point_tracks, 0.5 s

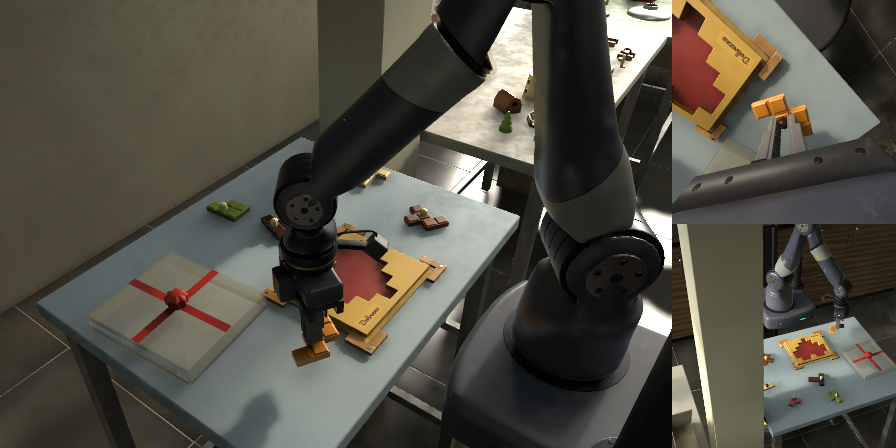R -33 142 793, 0 80 60, 39 55 -74, 13. Base. Camera 660, 0 -80 -60
0: (308.4, 260.0, 0.721)
1: (306.5, 319.3, 0.805)
2: (315.2, 335.8, 0.781)
base: (0.000, 0.000, 0.000)

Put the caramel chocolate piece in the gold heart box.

0: (321.3, 249.0, 0.739)
1: (322.3, 307.8, 0.823)
2: (322.8, 323.2, 0.800)
